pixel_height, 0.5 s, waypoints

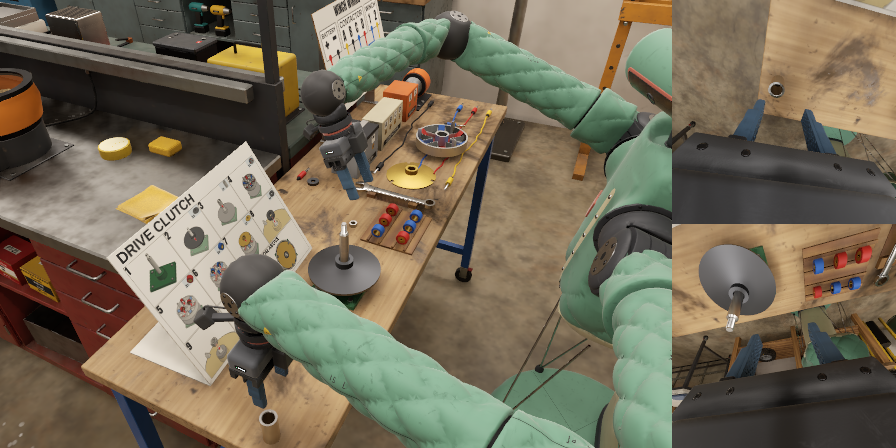R 41 598 904, 35 92 -18, 44 1 90, 65. L -113 676 470, 0 100 0, 44 0 90, 52. Base. Camera 807, -1 61 79, 100 2 0

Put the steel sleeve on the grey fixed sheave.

R383163196503500504497 L267399098500500500500 B500500500
